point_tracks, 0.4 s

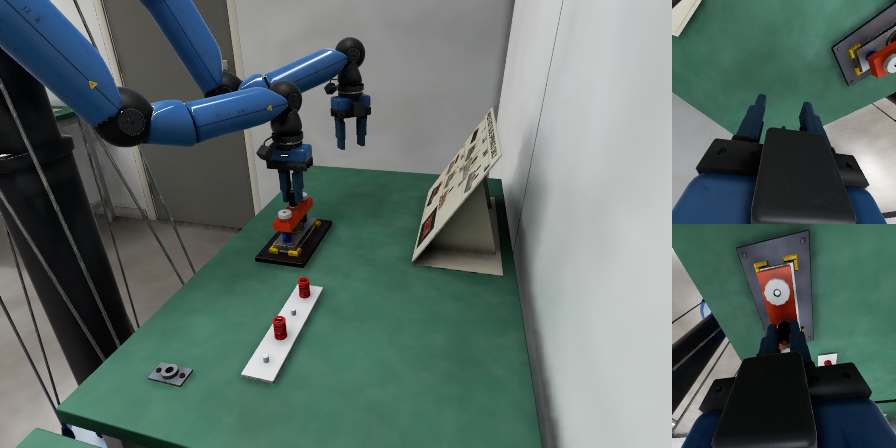R -102 -66 976, 3 89 46, 96 11 -27, 19. L 41 -221 1118, 3 89 46, -90 23 -38, 50. Base. Camera 512, -3 -89 -46
0: (287.5, 145.7, 0.921)
1: (284.2, 194.4, 0.981)
2: (299.4, 195.8, 0.971)
10: (349.6, 96.0, 1.062)
11: (338.7, 143.6, 1.104)
12: (361.5, 139.6, 1.131)
base: (0.000, 0.000, 0.000)

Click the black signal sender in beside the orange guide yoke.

0: (287.4, 145.6, 0.921)
1: (276.3, 193.5, 0.987)
2: (307.2, 196.4, 0.966)
10: (349.3, 95.8, 1.062)
11: (331.4, 144.6, 1.096)
12: (367.9, 138.2, 1.138)
